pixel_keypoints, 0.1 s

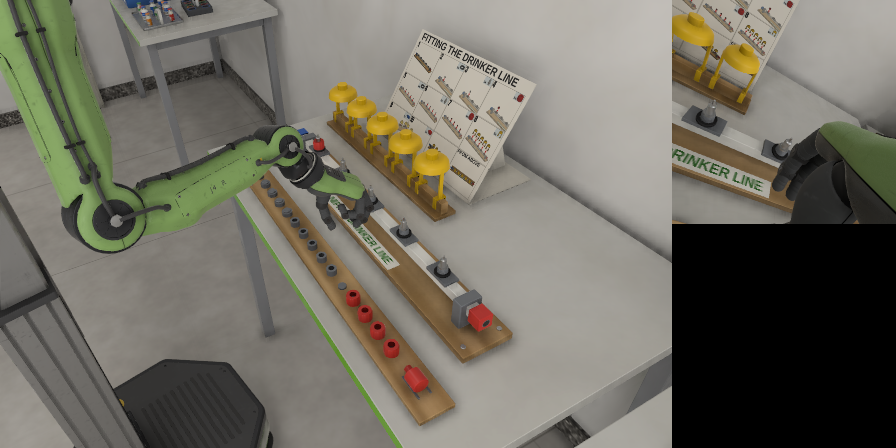R 14 -6 1017, 6 77 63, 97 -20 15, 30, tips 15 24 124, 24 69 125, 6 69 125, -10 40 66. Base. Camera 786, -7 -77 -63

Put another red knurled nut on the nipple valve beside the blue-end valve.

R506440479495523481524515479t500500500i500501500m500500500r500500500 B500500500
